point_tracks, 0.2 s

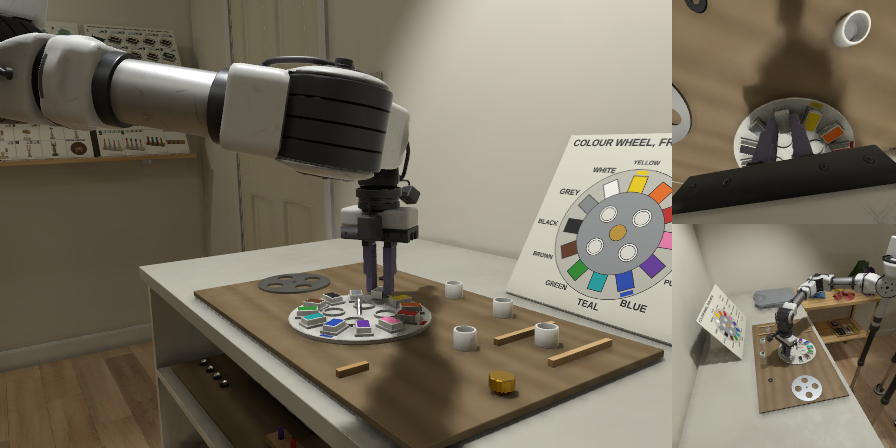R 69 94 865, 3 99 15, 88 5 -47, 18. Base. Camera 273, -3 -99 -15
0: (377.9, 207.2, 0.847)
1: (368.2, 282.3, 0.874)
2: (390.5, 284.7, 0.856)
base: (0.000, 0.000, 0.000)

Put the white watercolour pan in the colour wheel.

0: (378.0, 211.7, 0.848)
1: (373.4, 287.2, 0.871)
2: (385.2, 288.5, 0.862)
